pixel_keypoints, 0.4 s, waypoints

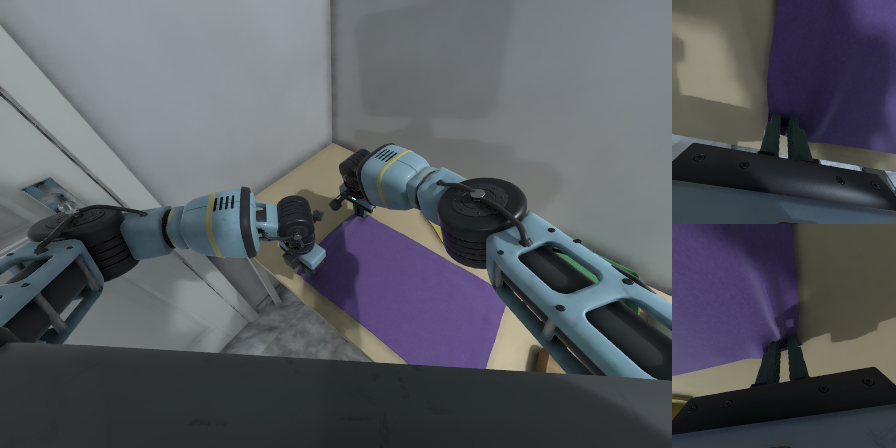R 80 -37 726, 13 48 87, -78 -50 39, 12. L -80 120 602, 0 62 78, 78 49 -40, 11. Base. Head 3 52. Camera 563, 0 -62 -78

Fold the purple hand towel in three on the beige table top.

R524449500528486502523481497 L465530498474570502467563496 B500500500
